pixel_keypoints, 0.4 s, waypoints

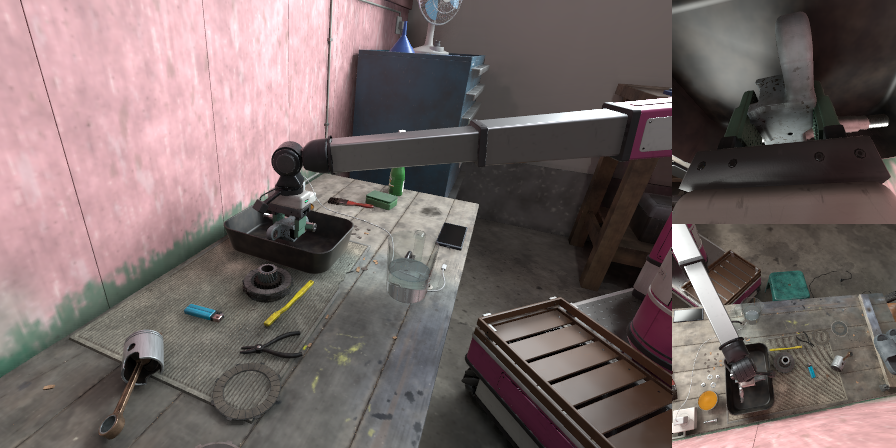R -120 11 938, -5 90 44, -92 -22 34, 48. Camera 997, 5 -89 -45

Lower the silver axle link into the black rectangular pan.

R453453512462521513444513509
